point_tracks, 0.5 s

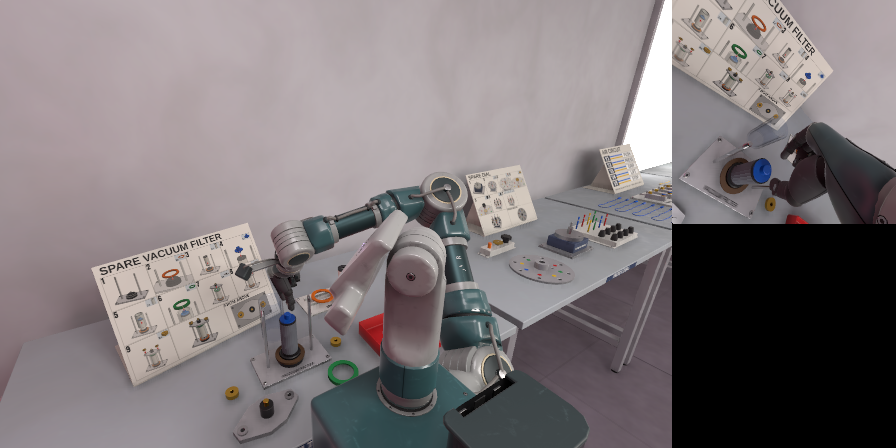R -119 184 824, 16 89 44, -51 -30 80, 18, tips 15 24 125, 15 70 125, 6 44 74, -10 40 66, -21 39 60. Base. Camera 657, -2 -93 -37
0: (273.8, 257.5, 0.772)
1: (288.8, 303.3, 0.809)
2: (282.6, 295.7, 0.839)
3: (0.015, 0.024, 0.125)
4: (0.015, 0.070, 0.125)
5: (0.006, 0.044, 0.074)
6: (-0.010, 0.040, 0.066)
7: (-0.021, 0.039, 0.060)
base: (0.000, 0.000, 0.000)

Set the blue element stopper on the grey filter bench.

0: (274.4, 261.6, 0.776)
1: (289.3, 307.0, 0.812)
2: (283.0, 299.3, 0.843)
4: (0.015, 0.070, 0.126)
7: (-0.021, 0.040, 0.060)
